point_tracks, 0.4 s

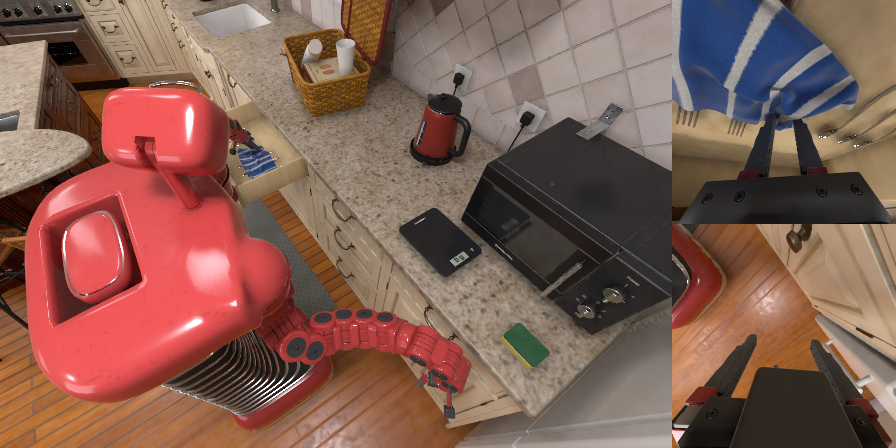R 308 511 978, 4 59 81, 98 15 -15, 80. L -408 -382 1595, 24 16 96, -92 -29 28, 25. Camera 1811, -4 -59 -81
0: (443.0, 379.5, 0.882)
1: (417.5, 383.1, 0.986)
2: (450.3, 390.4, 0.971)
10: (242.6, 138.1, 1.480)
11: (251.2, 146.9, 1.601)
12: (258.6, 148.9, 1.589)

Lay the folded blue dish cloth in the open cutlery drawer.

0: (442.9, 379.5, 0.882)
1: (417.5, 383.1, 0.986)
2: (450.3, 390.4, 0.971)
10: (242.2, 137.4, 1.486)
11: (249.9, 146.0, 1.608)
12: (259.0, 148.4, 1.593)
